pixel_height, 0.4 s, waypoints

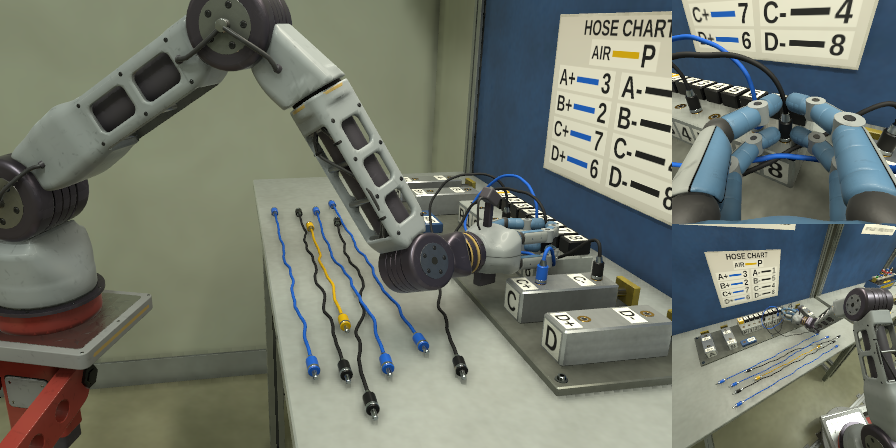R 317 312 876, 84 4 54, 54 -5 -84, 3, tips 18 -9 147, 18 10 147, -18 14 146, -18 -12 146. Base. Camera 402, 0 32 95, 100 0 0

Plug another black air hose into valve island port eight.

R514225120501500499518t500492500i500508500m500505501r500493501 B499500500
